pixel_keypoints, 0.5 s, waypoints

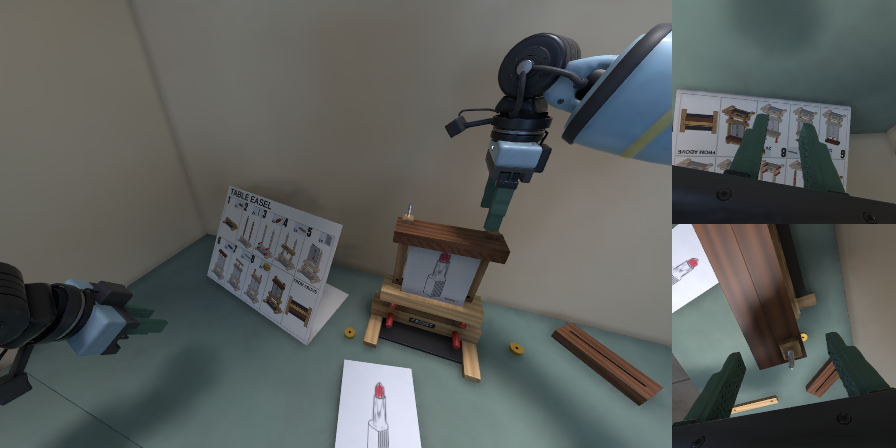R 268 -22 413, 3 86 50, 42 -47 78, 76. L -326 168 419, 16 42 90, -84 -42 34, 30. Base. Camera 546, 0 -86 -52

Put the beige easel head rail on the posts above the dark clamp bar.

R748424504723549474729519447 L238633500 B500500500
